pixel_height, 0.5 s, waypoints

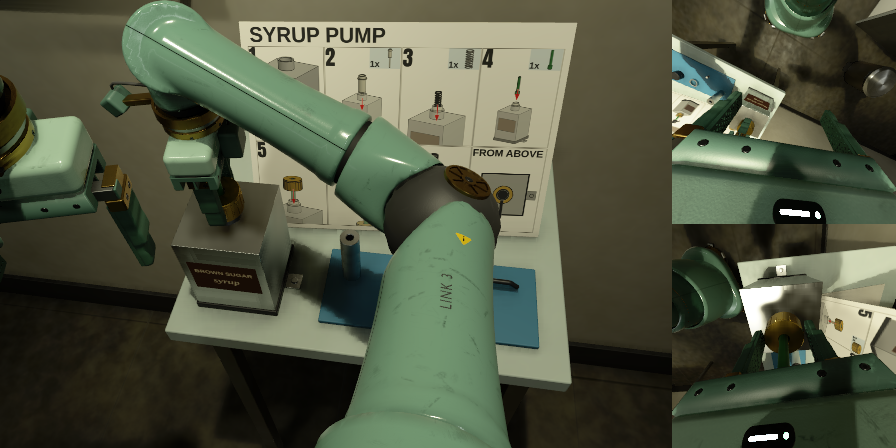R -167 511 438, 0 100 0, 2 0 100, 56. L -232 359 250, 0 100 0, -99 0 -10, 110. Camera 696, -4 79 61, 100 6 0

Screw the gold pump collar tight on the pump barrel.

R220194185500500500488 L066255337
